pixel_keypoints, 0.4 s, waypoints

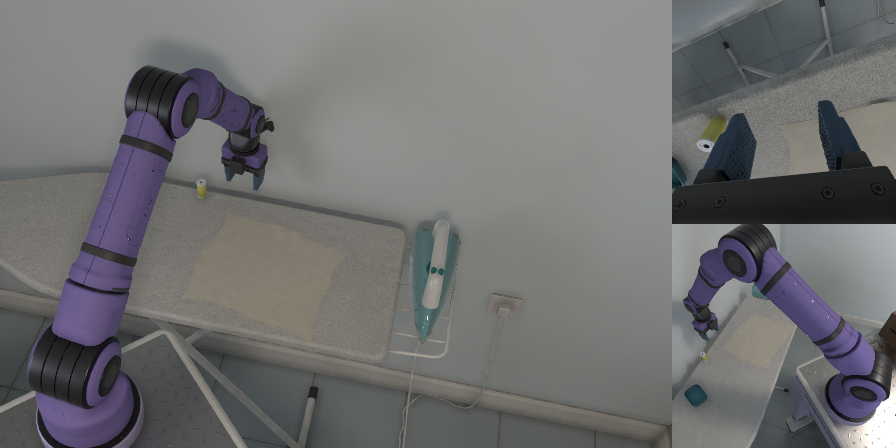R -216 -111 1973, -8 64 76, 93 32 -17, 59. Camera 2407, 8 -64 -76

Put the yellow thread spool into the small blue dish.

R384372499373419499400432500
